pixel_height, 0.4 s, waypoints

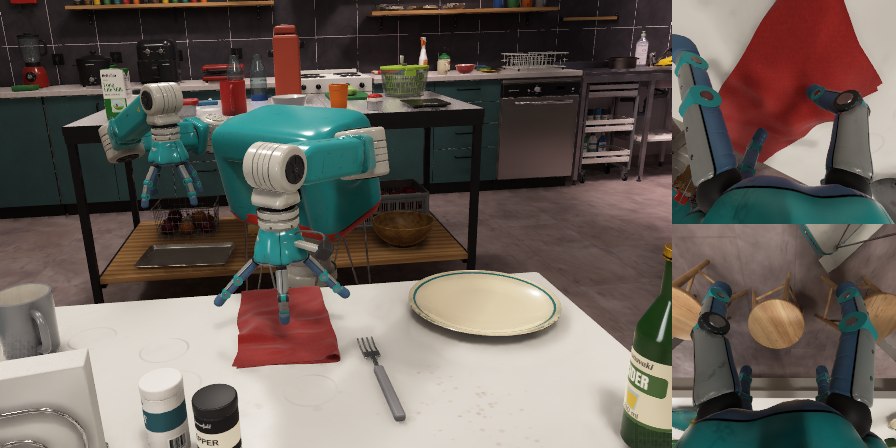R -376 324 1242, 0 100 0, 78 0 -62, 126, tips 0 -73 123, 72 0 123, 0 72 123, -72 0 123. L -91 383 794, 0 100 1, 11 1 -99, 65, tips 0 40 124, 94 0 110, 0 -39 124, -96 0 108. Camera 426, -1 31 95, 100 3 0

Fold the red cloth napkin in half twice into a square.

R172195102 L282277070500500500493t500497499i503500497m500503499r500500500
